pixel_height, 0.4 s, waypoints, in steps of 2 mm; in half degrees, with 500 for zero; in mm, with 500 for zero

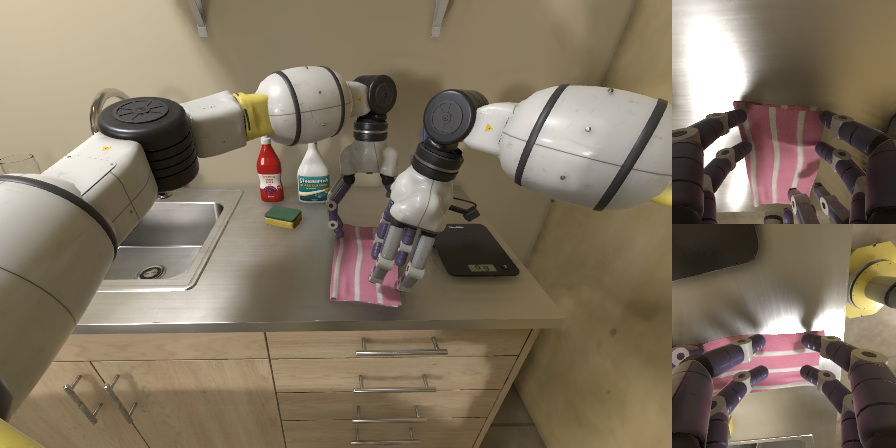R 118 453 539, -24 97 3, -17 -1 -99, 56, tips 29 -41 234, 29 40 235, -29 40 234, -29 -40 234. L 80 468 724, -1 99 -15, 100 1 -5, 116, tips 29 69 235, 29 -73 235, -29 -68 234, -29 68 234. Camera 1408, 0 54 84, 100 0 0

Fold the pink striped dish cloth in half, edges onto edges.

R388265477500500500559t500471500i500530500m500530500r500470500 L356220482497490498499t500501500i500502499m500498500r500502500
